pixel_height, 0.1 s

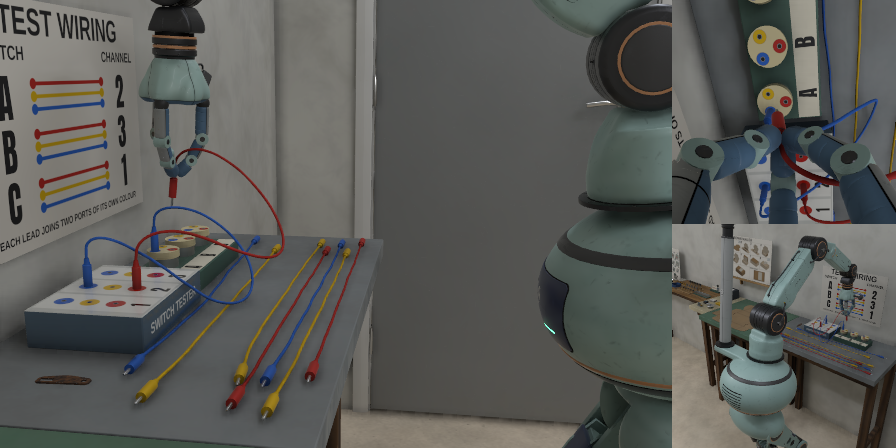R -228 131 975, -5 100 5, 71 7 -70, 0, tips 0 -11 147, 6 3 148, -5 2 148. Base. Camera 308, 0 22 98, 100 0 0

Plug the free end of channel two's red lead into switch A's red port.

R169192138496498499500t500508496i489494493m510495495 B500500500
